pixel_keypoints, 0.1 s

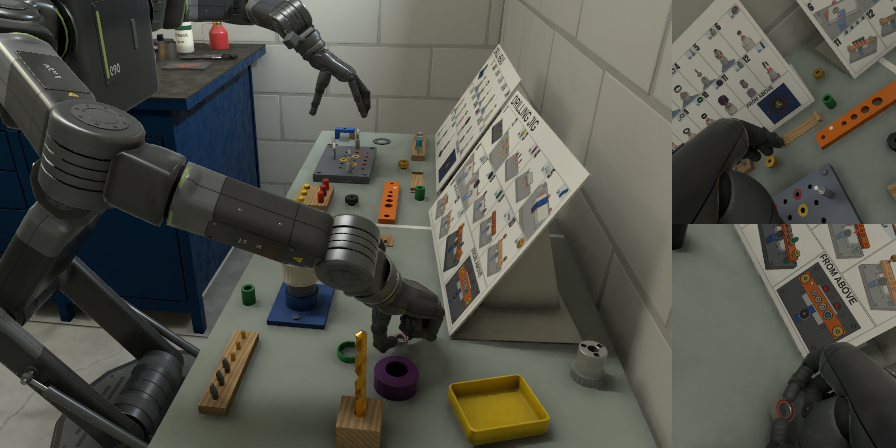R 95 173 806, 1 89 46, 84 -26 48, 7, tips 17 31 106, 18 62 108, 6 44 65, -10 40 58, -21 40 52. L 6 -258 1286, 1 89 46, -99 -5 12, 96, tips 15 12 123, 21 -106 124, 4 -106 125, -13 -107 122, -28 -104 102. Base. Camera 1334, -1 -89 -46

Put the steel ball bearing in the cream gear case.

R558515479550632482560622480t500505498i501493497m500500499r500501500l500501499 L501251500477330500527332500
